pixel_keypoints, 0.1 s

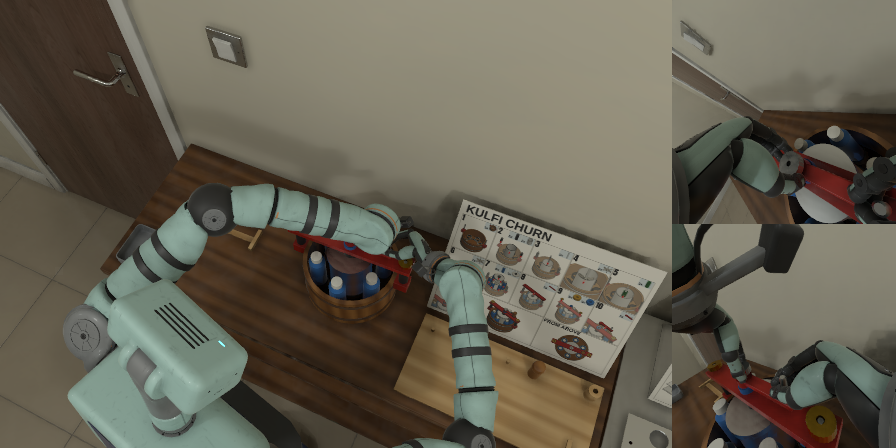R 104 53 1266, -82 17 55, 16 -86 49, 0, tips 13 35 104, 18 44 105, 4 45 105. L 32 23 1278, 3 50 87, 58 70 -43, 26, tips 13 -19 105, 18 -58 106, 3 -58 105. Base. Camera 1352, -4 -50 -86

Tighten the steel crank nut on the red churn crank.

R599523500t500502499i500498499m500498500 L513470500518526500510504500t501495499i500506498m500502499 B500500500
